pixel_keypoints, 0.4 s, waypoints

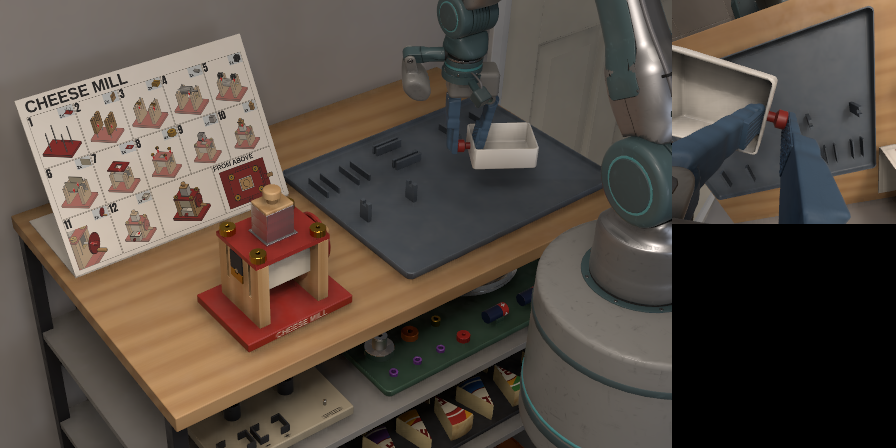R 208 -138 1932, -1 81 59, -100 3 -5, 24. Base. Camera 1165, 1 -81 -59

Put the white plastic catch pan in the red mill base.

R612325462613417464602419462 B500500500
